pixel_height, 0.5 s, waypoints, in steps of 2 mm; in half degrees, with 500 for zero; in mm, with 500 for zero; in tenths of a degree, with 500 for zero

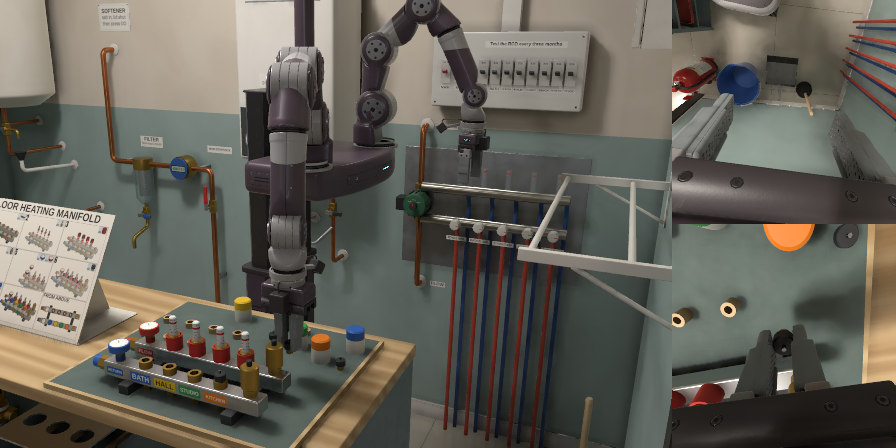R -88 554 1091, 0 100 0, 90 0 -43, 19. L 378 351 1711, 0 100 0, 50 0 87, 94. Base. Camera 1505, 0 28 96, 100 0 0

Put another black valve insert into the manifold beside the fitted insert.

R252313513500496500481 L469175577 B500500500
